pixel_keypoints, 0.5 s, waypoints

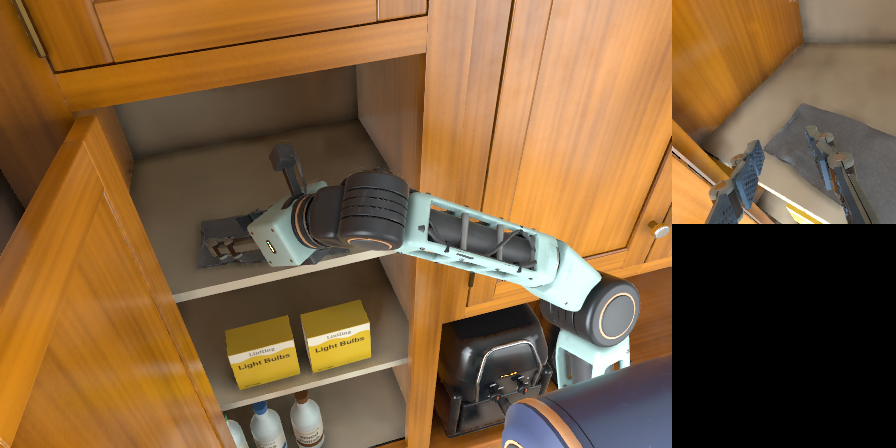R -146 14 702, -66 9 75, 59 -55 59, 50. Camera 2070, -7 -77 -64

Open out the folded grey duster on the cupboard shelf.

R442506517378536516409500510
